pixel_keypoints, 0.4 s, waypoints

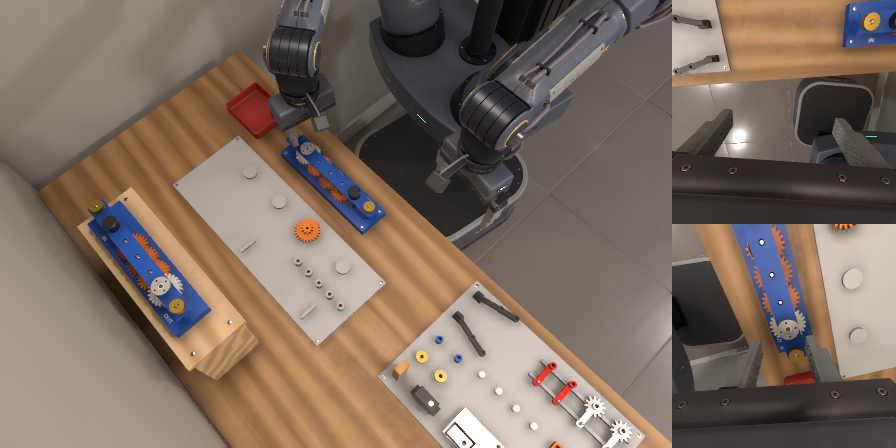R -56 -176 1045, 4 40 91, -86 48 -17, 47. L 216 -51 911, 5 40 91, -55 -76 36, 110. Base. Camera 990, -4 -40 -91

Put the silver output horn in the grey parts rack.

R464315508482357509457387504 L641398500603412500652497500
